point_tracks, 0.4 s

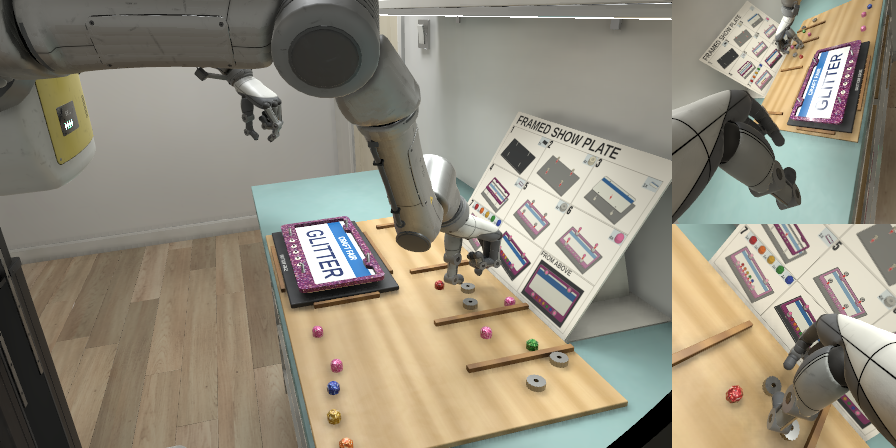R 237 95 926, 8 92 39, 84 -27 46, 19, tips 16 26 122, 17 75 124, 7 47 80, -11 44 71. L -175 -204 1254, 6 92 39, -84 -16 52, 18, tips 16 -27 122, 17 -75 124, 7 -47 80, -11 -43 72. Base. Camera 500, -7 -92 -39
0: (469.7, 214.2, 0.878)
1: (460.1, 280.0, 0.917)
2: (475.9, 273.0, 0.935)
3: (0.016, 0.026, 0.122)
4: (0.017, 0.075, 0.124)
5: (0.007, 0.047, 0.080)
6: (-0.011, 0.044, 0.071)
10: (256.4, 87.5, 1.207)
11: (256.4, 137.8, 1.264)
12: (268.6, 139.0, 1.244)
13: (0.016, -0.027, 0.122)
14: (0.017, -0.075, 0.124)
15: (0.007, -0.047, 0.080)
16: (-0.011, -0.043, 0.072)
base: (0.000, 0.000, 0.000)

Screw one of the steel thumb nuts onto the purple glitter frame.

0: (469.2, 219.5, 0.884)
1: (459.9, 284.8, 0.922)
2: (475.6, 277.7, 0.940)
3: (0.015, 0.026, 0.122)
4: (0.017, 0.075, 0.123)
6: (-0.011, 0.043, 0.071)
10: (256.2, 87.5, 1.208)
11: (256.3, 137.7, 1.264)
12: (268.4, 138.9, 1.245)
13: (0.015, -0.027, 0.122)
14: (0.017, -0.074, 0.124)
15: (0.006, -0.047, 0.081)
